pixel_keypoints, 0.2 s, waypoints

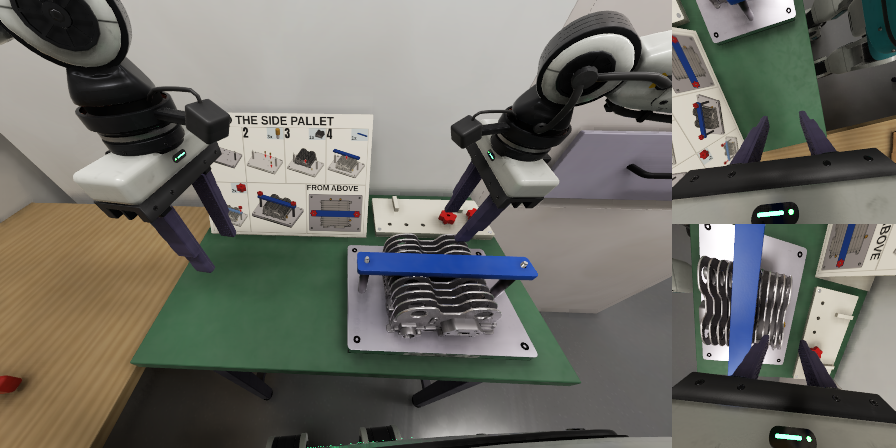R 231 -6 423, 0 57 82, -1 -82 57, 56. L -183 33 340, 0 69 72, -16 71 -69, 57. Base. Head -4 46. Camera 460, 0 -70 -72

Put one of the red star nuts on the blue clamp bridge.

R652405628629500589614456595 L339433499 B500500500
